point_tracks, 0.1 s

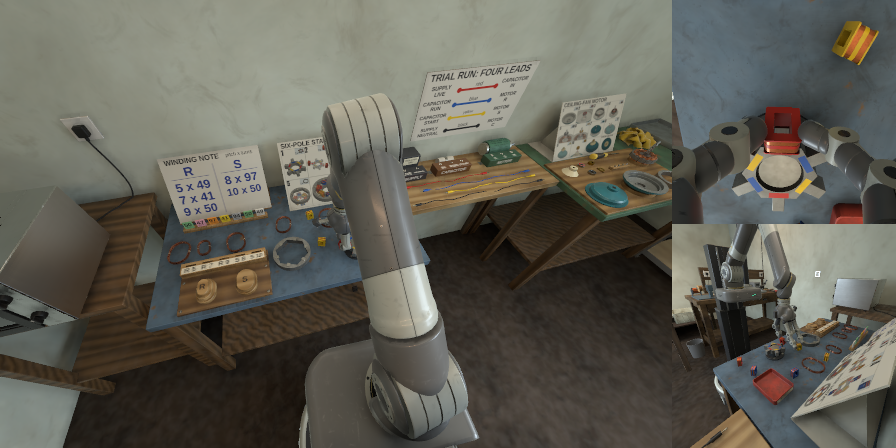R 20 63 973, 0 64 77, -25 -74 62, 23, tips 0 -25 175, 30 103 173, 0 21 176, -30 103 173. Base. Camera 870, 0 -64 -77
0: (340.9, 218.9, 0.881)
1: (341.8, 244.0, 0.960)
2: (338.7, 235.1, 0.986)
3: (0.000, -0.025, 0.175)
4: (0.030, 0.103, 0.173)
5: (0.000, 0.021, 0.176)
6: (-0.030, 0.103, 0.173)
base: (0.000, 0.000, 0.000)

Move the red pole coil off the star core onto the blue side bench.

0: (347.0, 216.1, 0.870)
1: (346.7, 240.1, 0.953)
2: (344.9, 234.2, 0.971)
3: (0.000, -0.005, 0.167)
4: (0.030, 0.109, 0.169)
5: (0.000, -0.008, 0.163)
6: (-0.030, 0.109, 0.169)
